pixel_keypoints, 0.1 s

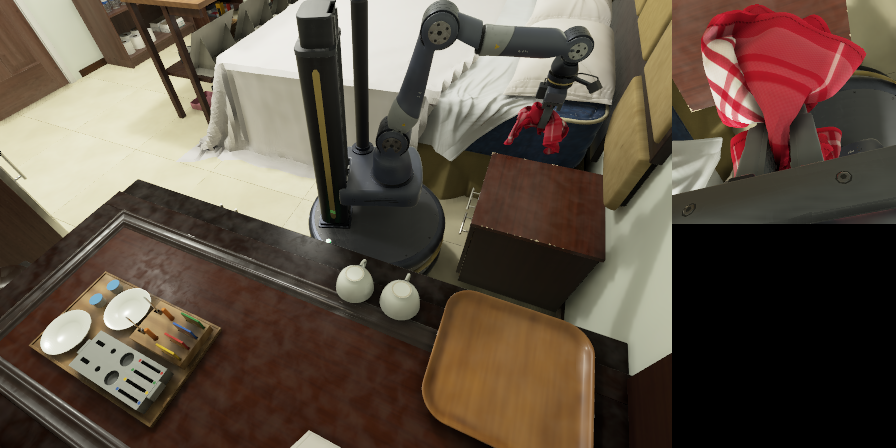R 619 -305 1053, 8 65 75, -43 71 -56, 11. Base. Camera 996, -8 -65 -75

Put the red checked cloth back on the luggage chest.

R720290501705344498704350503 B496498500
